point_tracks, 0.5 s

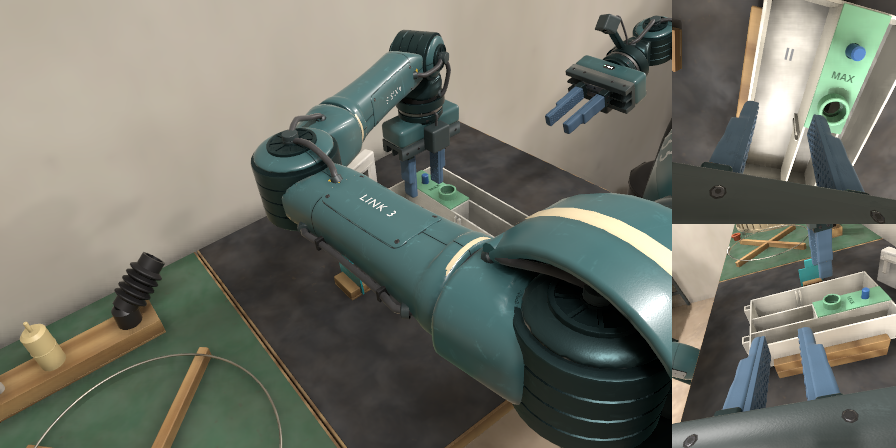R 354 -162 861, -76 64 -12, -51 -48 72, 25. L 139 -67 869, 14 77 62, 82 -44 36, 42. Base. Camera 640, -15 -77 -62
0: (614.8, 73.2, 0.875)
1: (572.7, 124.4, 0.845)
2: (549.8, 114.7, 0.877)
10: (419.4, 112.6, 0.795)
11: (437.9, 172.6, 0.880)
12: (407.9, 188.7, 0.858)
base: (0.000, 0.000, 0.000)

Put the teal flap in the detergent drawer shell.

0: (614.7, 73.2, 0.875)
1: (572.6, 124.5, 0.845)
2: (549.7, 114.7, 0.877)
10: (378.8, 133.6, 0.770)
11: (402.0, 193.4, 0.855)
12: (370.1, 210.5, 0.833)
